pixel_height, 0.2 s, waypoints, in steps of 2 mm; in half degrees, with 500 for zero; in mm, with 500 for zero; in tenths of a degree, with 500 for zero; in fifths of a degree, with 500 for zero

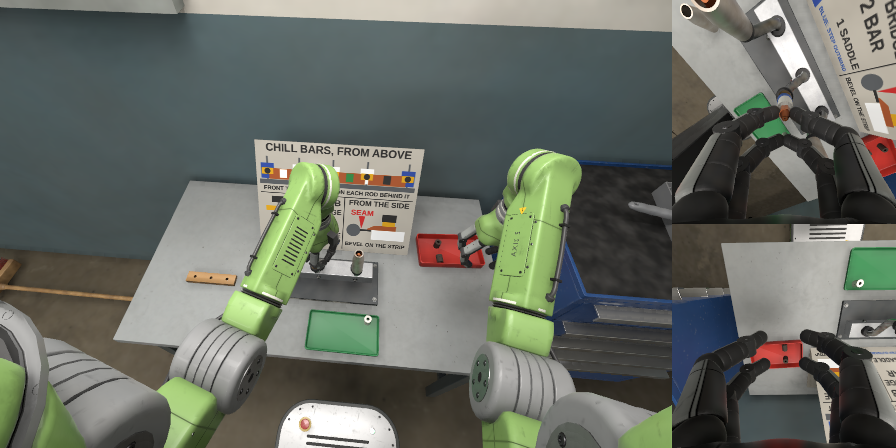R 319 602 333, 0 100 0, -100 0 8, 35, tips 18 -26 146, 18 26 146, -18 26 146, -18 -25 146. L -40 660 366, 0 100 0, 61 0 79, 9, tips 18 13 146, 18 -12 147, -18 -6 145, -18 6 145. Base. Head 5 55. Camera 1644, 0 82 57, 100 0 0

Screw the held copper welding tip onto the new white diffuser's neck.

R479256521500500500501t500500500i500500500m500500500r500500500 L318256492500519500491t500491497i501514495m500511495r500489495 B500500500 E500500
